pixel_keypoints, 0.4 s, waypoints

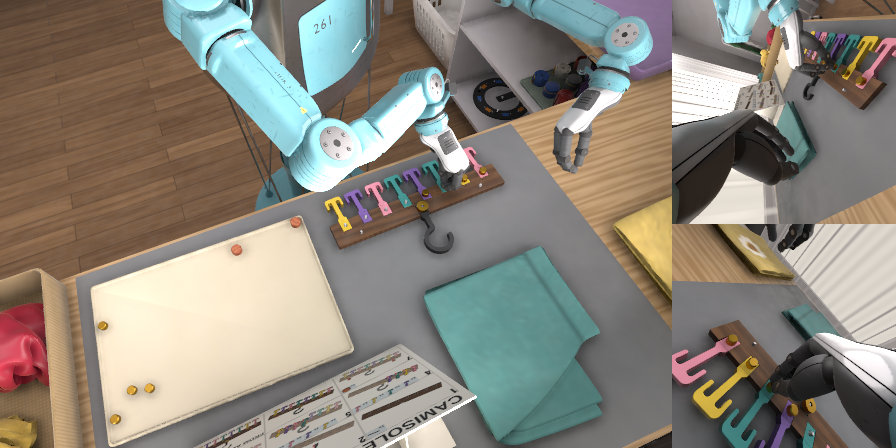R 240 -96 1007, 5 49 87, 54 72 -44, 0, tips 15 42 124, 24 50 125, 6 52 125. L 455 -118 886, 21 83 51, 86 -41 31, 10, tips 15 -34 124, 21 -59 125, 4 -59 125. Base. Camera 880, -5 -49 -87

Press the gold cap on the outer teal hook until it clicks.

R617385511604432510610442510t501512495i498493497m500495498 L738317500741402502728412500t500500500i500500500m500500500 B500500500
